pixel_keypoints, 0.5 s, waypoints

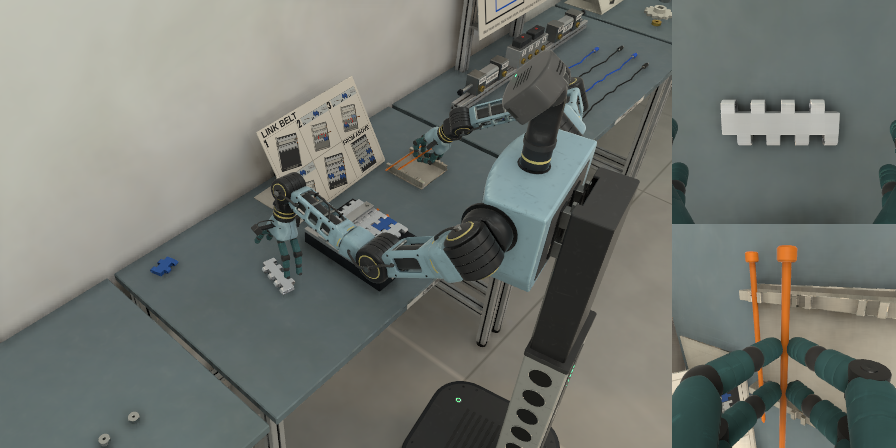R 277 -225 2136, -41 35 84, 60 80 -4, 2, tips 19 -8 130, 19 10 130, -19 8 130, -19 -9 130. L -156 88 1771, -17 80 57, -56 -56 61, 112, tips 19 79 124, 19 -79 123, -19 -79 123, -19 79 123. Base. Camera 1327, 0 -74 -67

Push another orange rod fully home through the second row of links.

R608381454588412456591416455t500504498i500494498m500494498r500505498 L447493500t500500500i500500500m500500500r500500500 B500500500
